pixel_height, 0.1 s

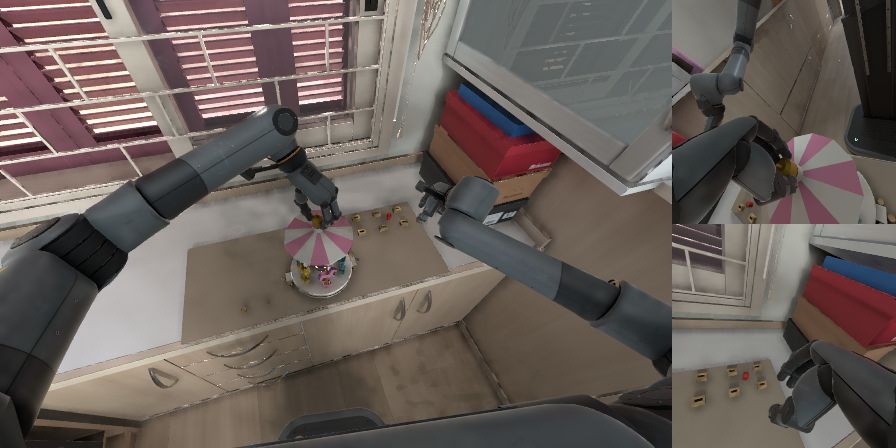R 232 547 486, -28 95 13, 44 0 90, 34, tips 16 22 124, 26 72 125, 6 72 124, -13 40 66. L -45 485 408, -1 100 1, -89 -1 46, 21, tips 17 -28 123, 25 -66 124, 6 -65 124, -13 -40 64. Base. Camera 730, 0 78 63, 100 0 0

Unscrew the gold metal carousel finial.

R422211185500500500501t500500500i500500500m500500500r500500500 L316218246500446499484t501490498i500505499m500503499r500500497 B500500500
